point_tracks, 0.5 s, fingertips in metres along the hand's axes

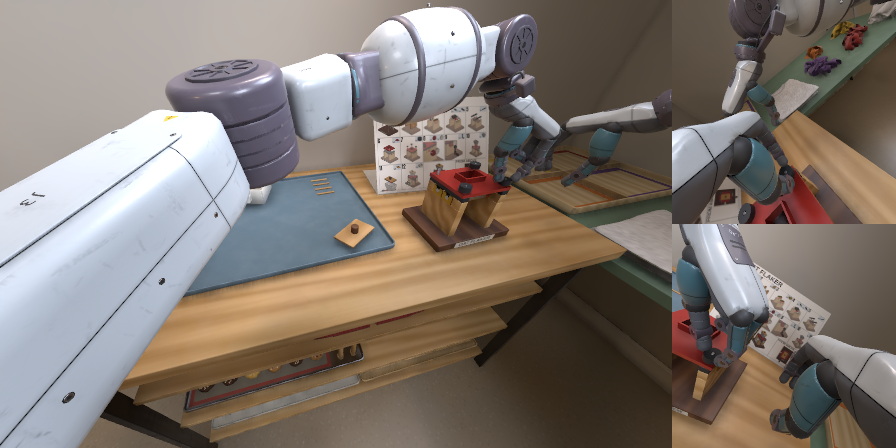R 530 -127 538, -6 71 70, -22 -69 69, 45, tips 22 25 153, 29 90 155, 6 91 154. L 394 -113 513, 0 78 63, -100 3 -3, 6, tips 21 -40 153, 23 -78 154, 9 -55 79. Camera 402, 0 -78 -62
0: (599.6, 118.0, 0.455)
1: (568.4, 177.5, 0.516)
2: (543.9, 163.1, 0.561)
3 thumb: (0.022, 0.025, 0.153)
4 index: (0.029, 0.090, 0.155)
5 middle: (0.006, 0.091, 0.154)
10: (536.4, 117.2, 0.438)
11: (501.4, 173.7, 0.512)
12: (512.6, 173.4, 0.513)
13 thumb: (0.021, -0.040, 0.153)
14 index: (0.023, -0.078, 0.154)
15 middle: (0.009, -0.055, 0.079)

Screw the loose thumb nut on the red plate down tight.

0: (599.6, 118.1, 0.455)
1: (568.3, 177.5, 0.516)
2: (543.9, 163.1, 0.562)
3 thumb: (0.022, 0.024, 0.153)
10: (535.9, 118.3, 0.440)
11: (502.4, 174.4, 0.514)
12: (510.9, 174.3, 0.515)
13 thumb: (0.024, -0.067, 0.144)
14 index: (0.028, -0.054, 0.145)
